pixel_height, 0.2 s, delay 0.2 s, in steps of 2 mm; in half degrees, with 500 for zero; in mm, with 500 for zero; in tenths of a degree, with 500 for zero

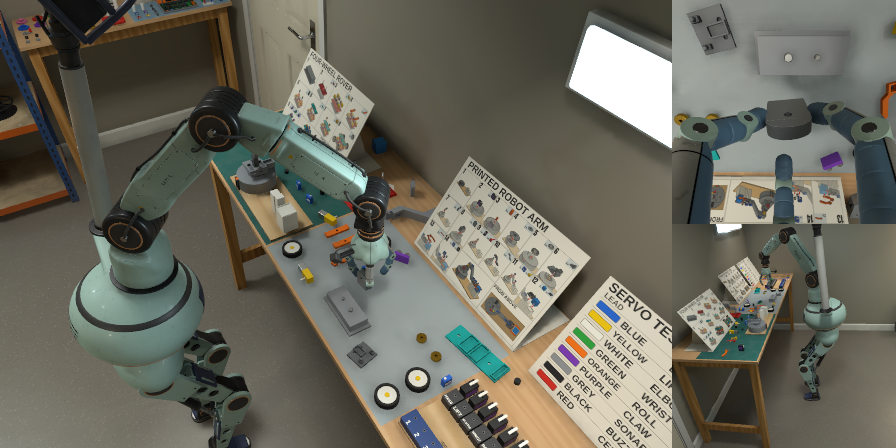R 71 1014 853, 1 100 0, 2 0 100, 48, tips 0 -23 146, 27 15 148, -36 21 147. Base. Camera 2008, -1 70 71, 100 1 0

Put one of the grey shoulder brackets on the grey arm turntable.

R340240509501500501485t500507497i493491497m499500500 B500500500
